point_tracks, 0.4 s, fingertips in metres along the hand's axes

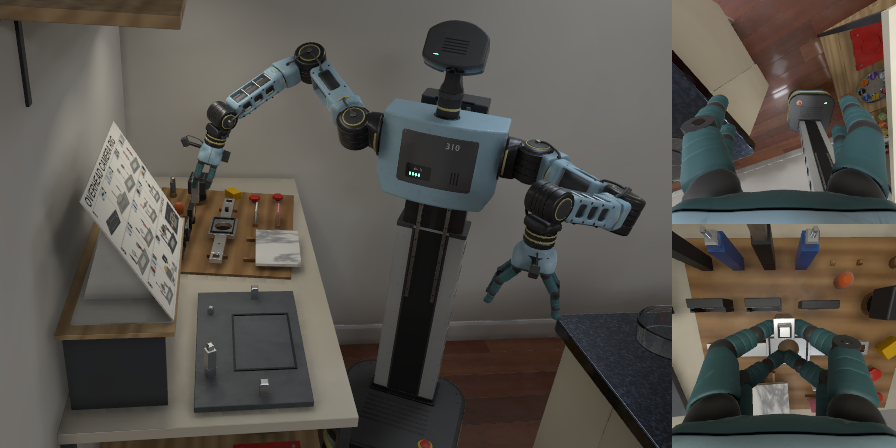R -396 -119 1886, -35 83 43, -4 -48 88, 13, tips 19 -14 130, 19 15 130, -19 5 127, -19 -5 127. L 376 154 1287, -9 88 46, -95 -22 24, 112, tips 19 66 131, 19 -66 131, -19 -66 131, -19 66 131. Base. Camera 978, 9 -88 -46
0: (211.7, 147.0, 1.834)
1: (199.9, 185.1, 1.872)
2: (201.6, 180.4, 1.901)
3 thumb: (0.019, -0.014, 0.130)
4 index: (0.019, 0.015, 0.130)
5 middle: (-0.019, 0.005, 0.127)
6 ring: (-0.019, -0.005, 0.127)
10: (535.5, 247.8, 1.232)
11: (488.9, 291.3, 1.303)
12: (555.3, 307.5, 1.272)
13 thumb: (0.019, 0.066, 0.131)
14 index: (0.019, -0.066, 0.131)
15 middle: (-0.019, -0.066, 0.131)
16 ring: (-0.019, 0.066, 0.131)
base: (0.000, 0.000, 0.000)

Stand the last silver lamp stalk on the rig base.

0: (222.8, 160.1, 1.763)
1: (210.9, 198.7, 1.806)
2: (211.8, 195.6, 1.824)
3 thumb: (0.019, 0.009, 0.118)
4 index: (0.019, -0.021, 0.108)
5 middle: (-0.019, -0.020, 0.110)
6 ring: (-0.019, 0.020, 0.110)
10: (535.6, 247.6, 1.232)
11: (488.8, 291.1, 1.303)
12: (555.2, 307.3, 1.272)
